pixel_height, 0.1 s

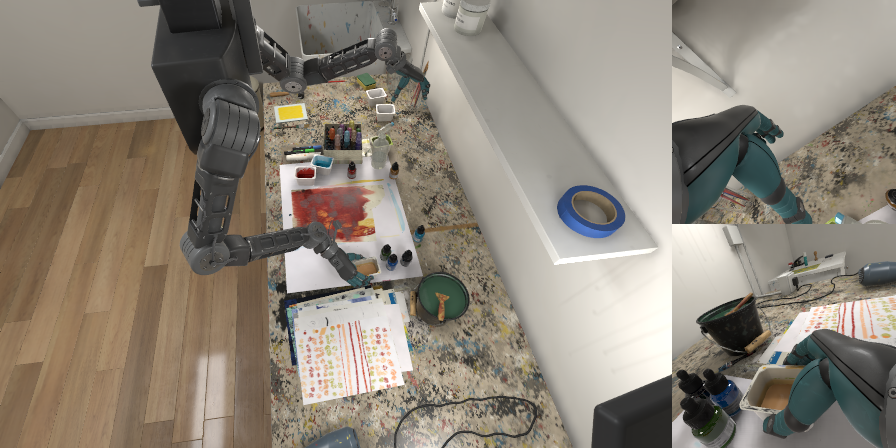R 102 1084 547, 74 65 18, 23 0 -97, 57, tips 15 7 125, 21 79 126, 4 79 126, -12 79 122. L 269 824 1120, 1 100 -1, -99 1 -11, 96, tips 15 12 123, 21 -106 124, 4 -106 125, -13 -107 122. Base. Camera 1125, 0 83 56, 100 0 0

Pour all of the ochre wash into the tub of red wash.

R365267051500500500488t500512499i500496500m500497499r500495500 L408096300 B500500500
